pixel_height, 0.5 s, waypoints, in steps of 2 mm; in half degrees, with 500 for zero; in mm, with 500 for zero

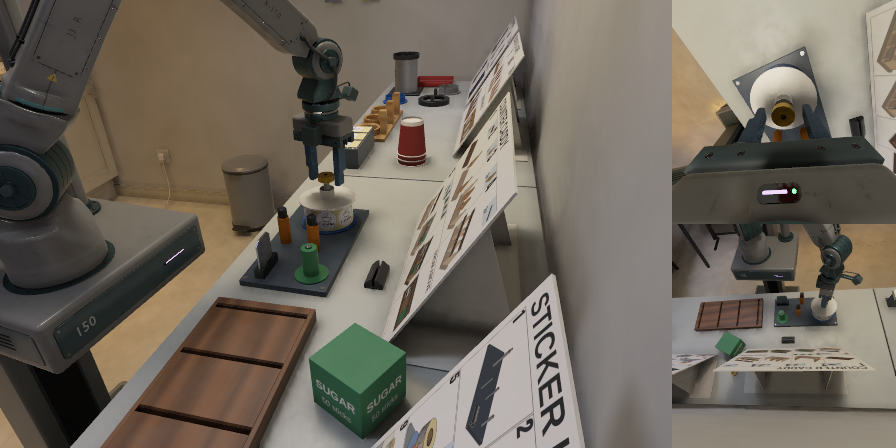R -43 360 858, 0 100 1, 82 1 -58, 52. Camera 1235, -3 48 88, 100 6 0

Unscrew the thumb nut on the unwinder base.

R325175437500475500468
